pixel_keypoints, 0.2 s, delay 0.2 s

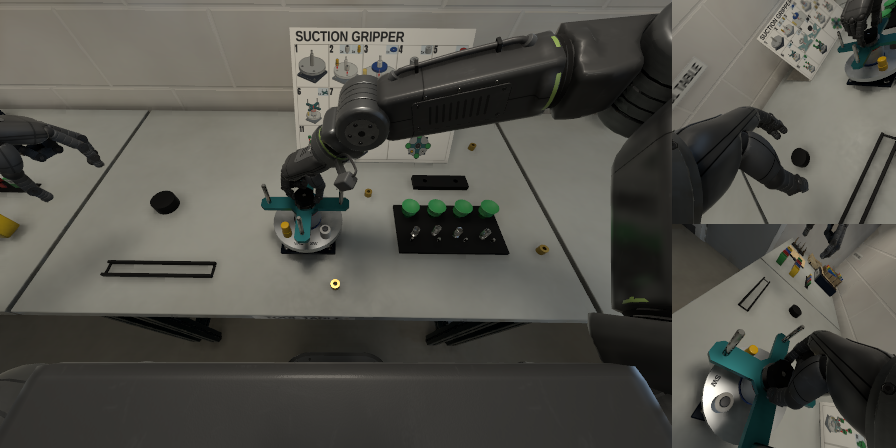R -59 -51 470, 2 54 84, -98 -16 13, 18, tips 12 18 104, 13 62 105, 5 36 59, -8 34 53, -18 33 48. L -398 -71 368, 0 54 84, -42 76 -49, 64, tips 12 -1 105, 20 -78 105, 5 -78 105, -9 -34 56, -18 -33 50. Base. Head 0 57. Camera 494, 0 -54 -84

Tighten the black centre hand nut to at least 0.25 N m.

R459381493471463489465451500t501513497i501484496m500500497r500500498l501500498 L140312502205459499261400504t500500500i500500500m500500500r500500500l500500500 B500500500
